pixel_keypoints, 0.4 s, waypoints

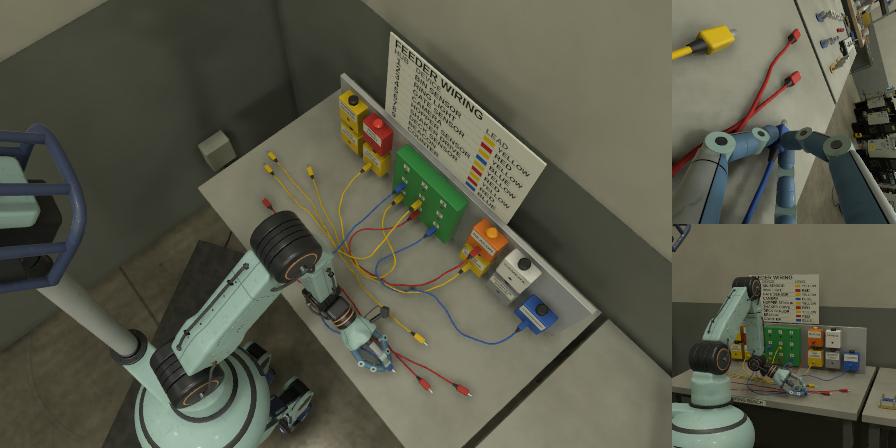R 124 353 1277, 64 75 19, -46 56 -69, 6, tips 0 -15 145, 4 3 141, -10 9 145. Base. Camera 1343, -5 -40 -92

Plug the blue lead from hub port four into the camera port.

R518650466550698464547707468t500516491i488493491m520486486
